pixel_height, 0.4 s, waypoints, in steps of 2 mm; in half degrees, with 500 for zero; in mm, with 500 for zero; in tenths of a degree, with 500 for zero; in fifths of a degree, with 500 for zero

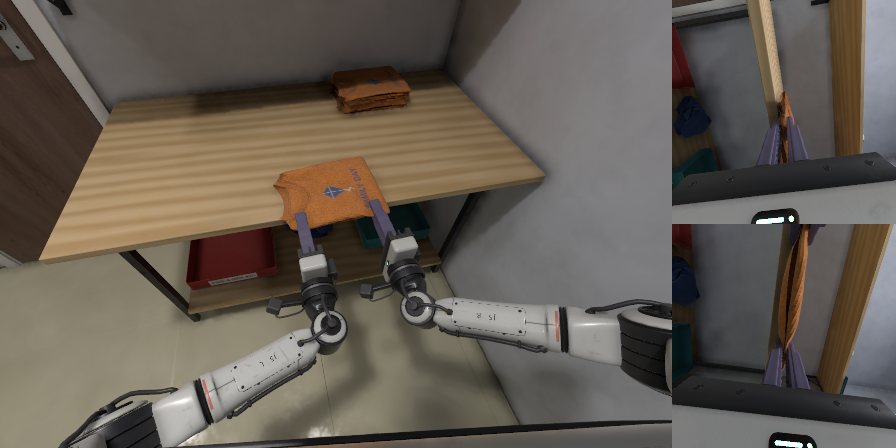R 92 506 452, -25 0 97, 0 -100 0, 7. L -79 507 412, -25 0 97, 0 -100 0, 10. Base. Head -3 52. Camera 1295, 0 78 62, 100 0 0

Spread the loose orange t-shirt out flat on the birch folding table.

R374206394500499500498 L300220394500500500495 B500500500 E502501
